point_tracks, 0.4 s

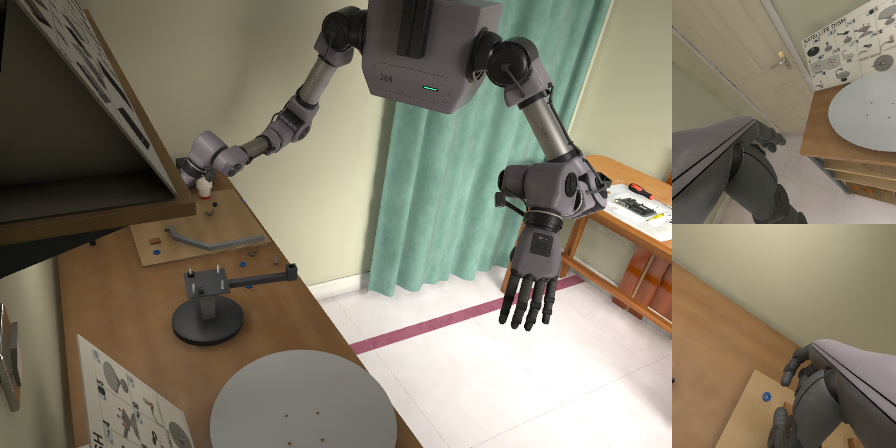R -448 -18 1404, -9 86 50, -93 11 -35, 14, tips 16 26 109, 23 67 109, 5 43 75, -11 40 67, -27 38 60. L 320 139 918, -9 86 50, 35 -45 83, 96, tips 15 12 123, 26 -105 124, 5 -106 125, -16 -106 122, -40 -102 103. Base. Camera 857, 9 -86 -50
0: (170.5, 177.4, 1.344)
1: (180.2, 215.8, 1.410)
2: (167.4, 217.1, 1.398)
3: (0.016, 0.026, 0.109)
4: (0.023, 0.067, 0.109)
5: (0.005, 0.043, 0.075)
6: (-0.011, 0.040, 0.067)
7: (-0.027, 0.038, 0.060)
10: (529.2, 243.8, 0.858)
11: (512.6, 281.9, 0.966)
12: (508.8, 318.4, 0.871)
13: (0.015, 0.012, 0.123)
14: (0.026, -0.105, 0.124)
15: (0.005, -0.106, 0.125)
16: (-0.016, -0.106, 0.122)
17: (-0.040, -0.102, 0.103)
base: (0.000, 0.000, 0.000)

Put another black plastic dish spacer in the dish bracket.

0: (167.4, 166.9, 1.439)
1: (176.7, 203.9, 1.503)
2: (164.8, 203.7, 1.498)
3: (0.016, 0.026, 0.108)
10: (529.1, 243.8, 0.858)
11: (512.6, 281.9, 0.966)
12: (508.8, 318.4, 0.870)
